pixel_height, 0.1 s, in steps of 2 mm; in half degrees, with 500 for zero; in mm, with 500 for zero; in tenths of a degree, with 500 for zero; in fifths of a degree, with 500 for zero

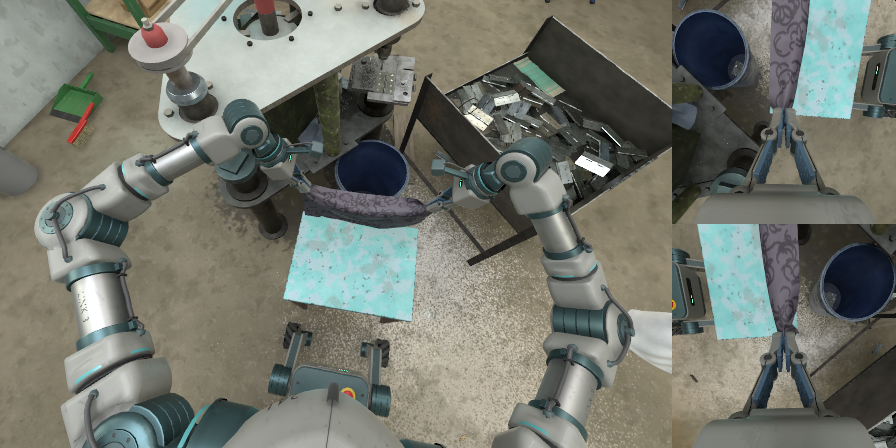R 233 601 276, -37 93 6, 20 1 98, 2. L -79 600 329, 37 93 -6, -13 -1 -99, 1. Base. Head 10 69. Camera 1350, 0 93 36, 100 0 0

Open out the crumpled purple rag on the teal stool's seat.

R434203377501497501498 L303183378501504499499 B500500500
